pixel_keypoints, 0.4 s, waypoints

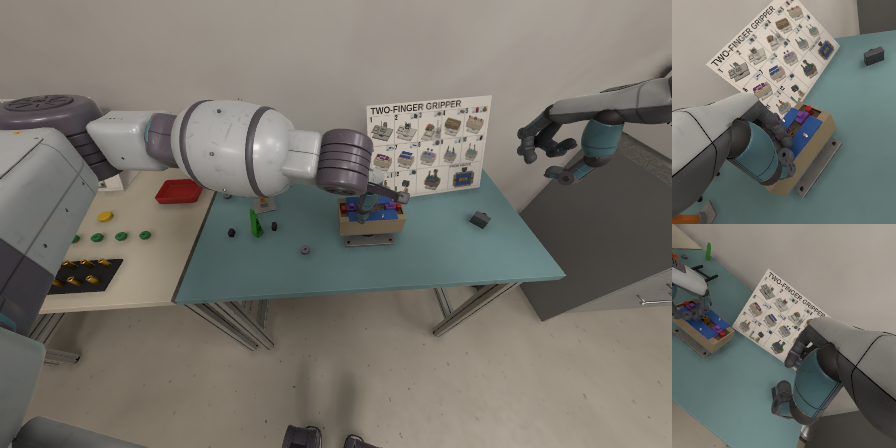R 382 -103 423, 0 63 78, -26 -75 61, 13, tips 24 34 133, 26 82 135, 9 54 93. L 75 -33 582, 0 62 78, -37 73 -58, 21, tips 21 -36 154, 33 -77 155, 9 -78 155. Base. Head 11 51. Camera 561, 0 -63 -77

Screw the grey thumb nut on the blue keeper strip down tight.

R756317500708426496692408504t500500500i499501500m500500500 L532425505524483516531478488t502475492i499511496m499512494 B500500500
